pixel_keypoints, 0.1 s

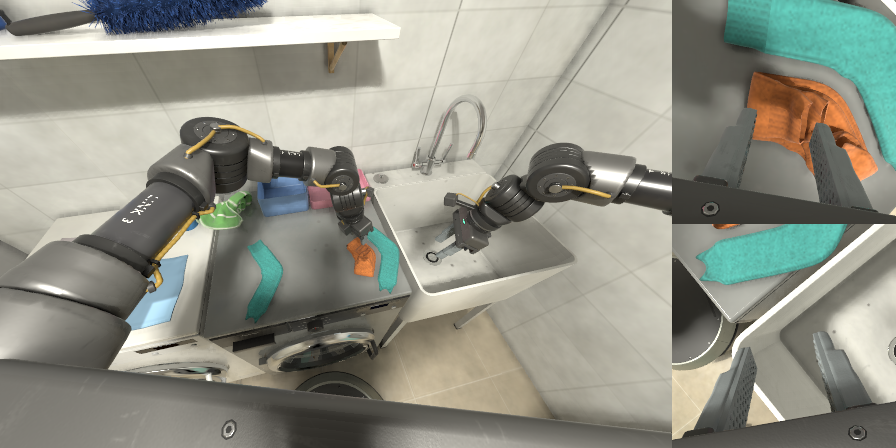R 287 61 611, -33 54 77, 24 -74 62, 44. L 72 38 717, 22 52 83, 61 59 -53, 41. Base. Head 5 50. Camera 948, 0 -64 -77

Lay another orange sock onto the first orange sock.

R639496500 L511480513525521508512504509 B500500500
